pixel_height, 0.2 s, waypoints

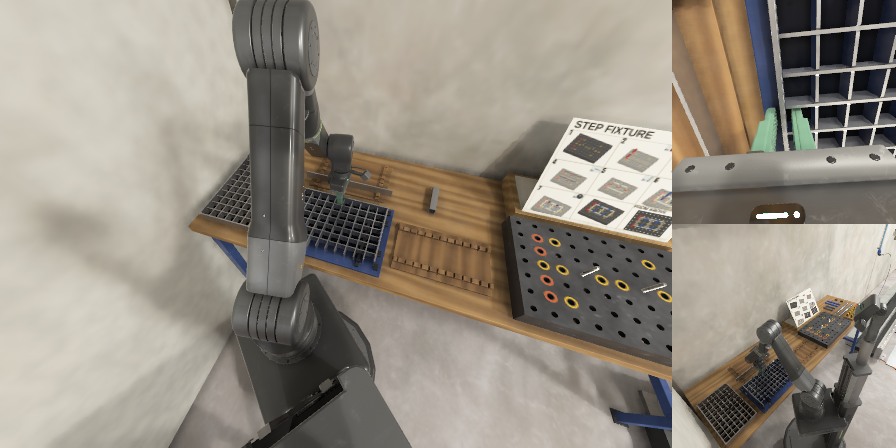R 18 639 577, 1 100 -1, -31 -1 -95, 16. Base. Head -32 54. Camera 659, 0 81 58, 100 0 0

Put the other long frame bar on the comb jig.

R340197023500500500500 B500500500
